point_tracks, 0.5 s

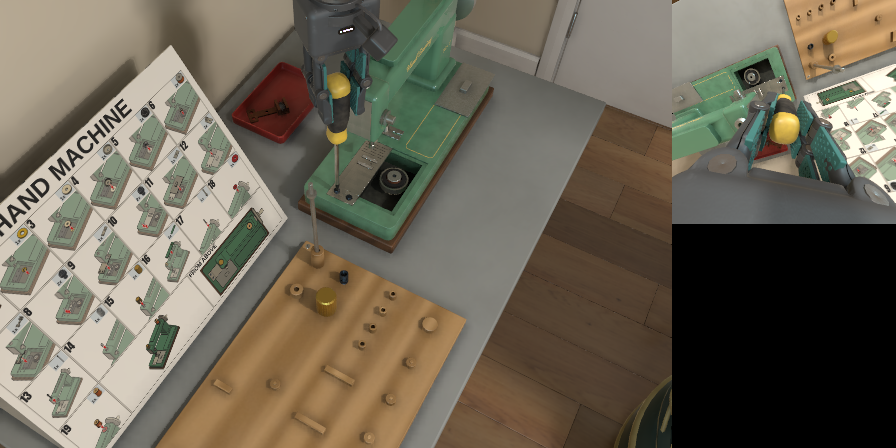R 1 -155 836, 0 58 81, -92 31 -22, 27. Base. Camera 840, -1 -57 -82
0: (335.1, 11.1, 0.739)
1: (353.7, 88.6, 0.842)
2: (317.2, 99.4, 0.831)
base: (0.000, 0.000, 0.000)

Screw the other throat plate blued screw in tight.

0: (332.3, 13.1, 0.740)
1: (340.5, 98.6, 0.835)
2: (327.3, 91.5, 0.842)
